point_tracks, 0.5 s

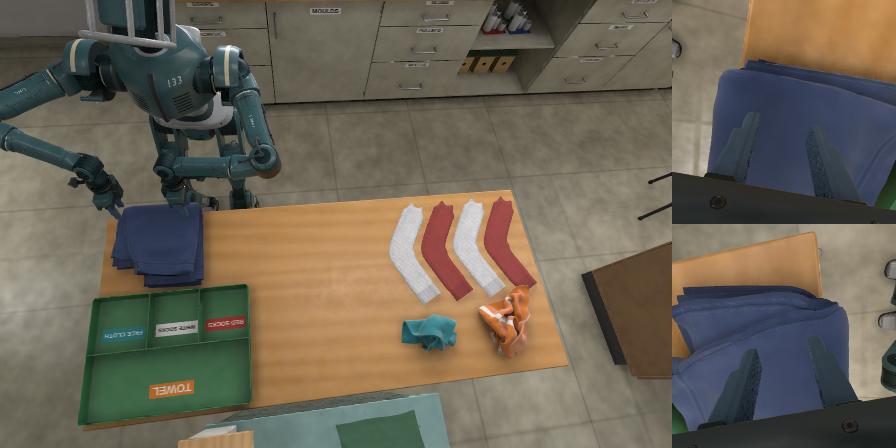R -742 -47 1267, -5 57 82, -18 -81 55, 40. L -524 -57 1289, -6 57 82, 14 82 -56, 40. Base. Camera 1323, 8 -38 -92
0: (101.6, 186.3, 1.169)
1: (116.6, 216.3, 1.250)
2: (119.1, 202.3, 1.284)
10: (174.1, 184.1, 1.191)
11: (183.6, 213.6, 1.272)
12: (185.2, 199.9, 1.306)
base: (0.000, 0.000, 0.000)

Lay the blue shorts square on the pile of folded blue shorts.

0: (104.5, 174.7, 1.189)
1: (117.2, 207.5, 1.258)
2: (121.5, 195.3, 1.298)
10: (172.6, 171.8, 1.210)
11: (181.2, 204.3, 1.280)
12: (183.4, 192.3, 1.319)
